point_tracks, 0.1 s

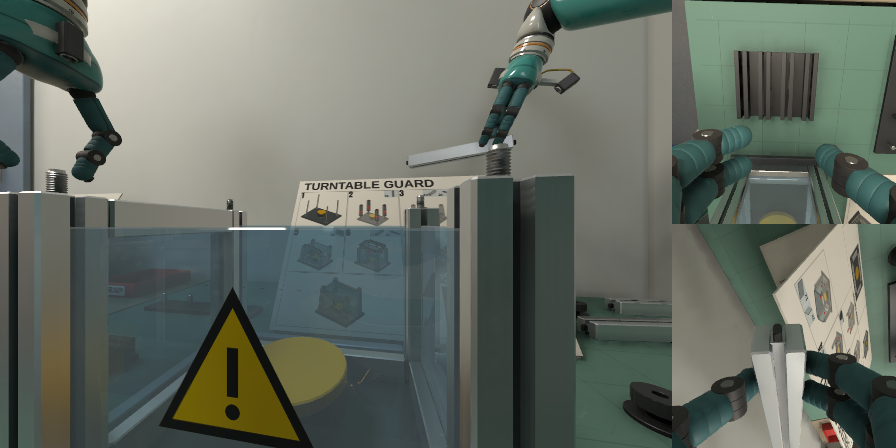R 303 -160 439, -33 93 18, -47 1 -88, 23, tips 0 -23 145, 12 18 146, -12 18 146. L -302 -66 232, 0 100 -1, 19 1 98, 43, tips 0 31 145, 12 -30 146, -12 -30 146. Base. Head -17 0. Camera 171, 0 -100 0
0: (518.4, 77.4, 0.417)
1: (487.9, 144.7, 0.458)
2: (491.0, 137.7, 0.420)
3: (0.000, -0.023, 0.145)
4: (0.012, 0.018, 0.146)
5: (-0.012, 0.018, 0.146)
10: (44.1, 44.1, 0.233)
11: (83.2, 167.0, 0.263)
12: (-8.4, 149.3, 0.201)
13: (0.000, 0.031, 0.145)
14: (0.012, -0.030, 0.146)
15: (-0.012, -0.030, 0.146)
base: (0.000, 0.000, 0.000)
head: (-0.300, 0.000)

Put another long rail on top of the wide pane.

0: (518.6, 77.1, 0.417)
1: (488.4, 143.4, 0.452)
2: (490.5, 138.7, 0.426)
3: (0.000, 0.007, 0.131)
4: (0.012, -0.005, 0.137)
5: (-0.012, -0.009, 0.132)
10: (43.9, 43.9, 0.233)
11: (83.2, 166.9, 0.263)
12: (-8.8, 149.1, 0.201)
14: (0.012, -0.029, 0.146)
15: (-0.012, -0.029, 0.146)
head: (-0.297, 0.000)
